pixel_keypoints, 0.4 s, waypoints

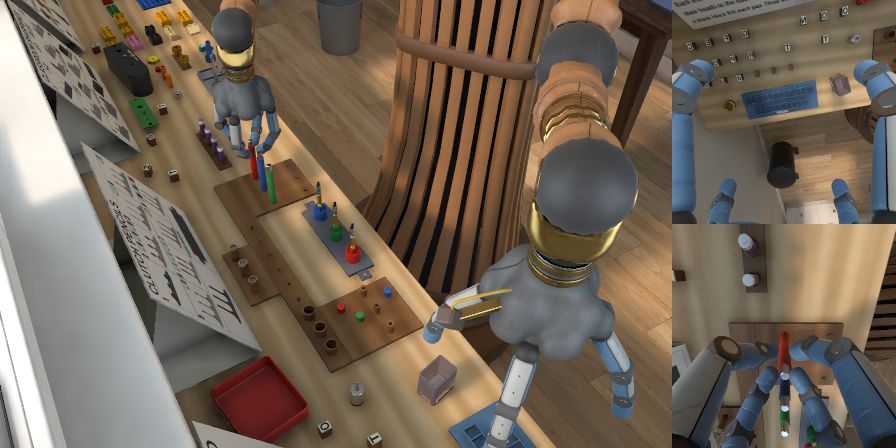R -190 -175 1451, 2 69 72, 96 18 -20, 26, tips 0 -23 179, 23 0 179, 0 23 179, -22 0 179. L 215 164 753, 2 70 72, -89 -31 33, 195, tips 0 110 179, 110 0 179, 0 -110 179, -110 0 179. Camera 1020, -2 -70 -72

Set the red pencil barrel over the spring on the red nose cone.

R408314501406380500422384501t500505500i494500500m500495500r506500500 L706617500597660500781767500
